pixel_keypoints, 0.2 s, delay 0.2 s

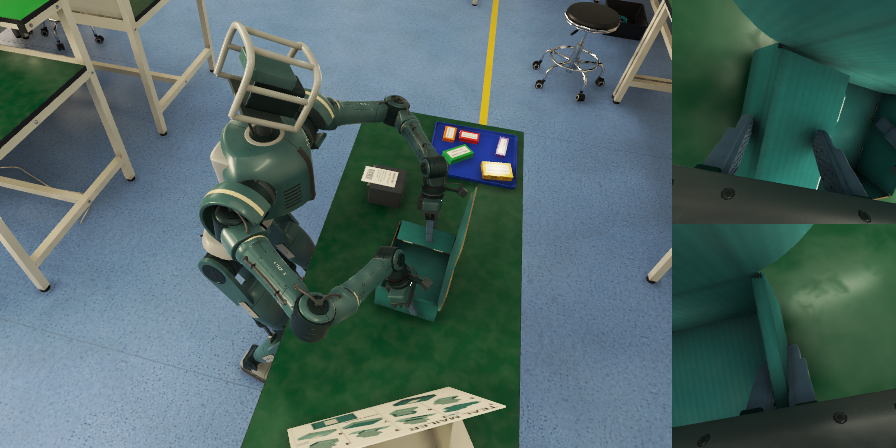R 220 237 1367, 40 71 58, -34 70 -63, 9. L 289 27 1480, 4 91 42, -30 41 -86, 61. Base. Camera 1215, 3 -65 -76

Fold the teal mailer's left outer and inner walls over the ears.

R563586506577622504575631508 L587477491594536508599505501
